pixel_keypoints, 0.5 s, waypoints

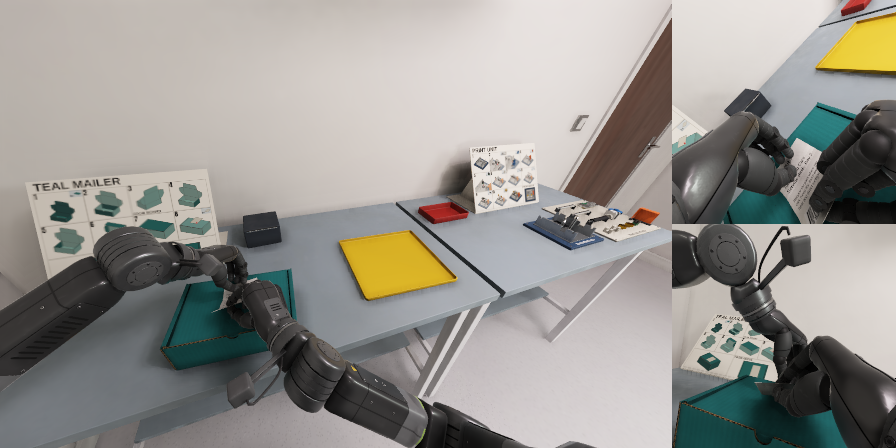R -208 162 450, -78 23 57, -15 -97 19, 0, tips 16 40 124, 17 50 125, 7 45 63, -11 43 56, -22 42 51. L -226 136 514, 14 78 61, -21 62 -75, 8, tips 15 -35 124, 21 -58 125, 4 -59 125, -13 -59 122, -27 -61 109. Base. Head -20 29. Camera 506, 3 -84 -54

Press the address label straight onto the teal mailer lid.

R432615497t503511496i502488495m500500500r500500500l500500500 L380540519400604512408585521t500500500i500500500m500500500r500500500l500500500 B500500500
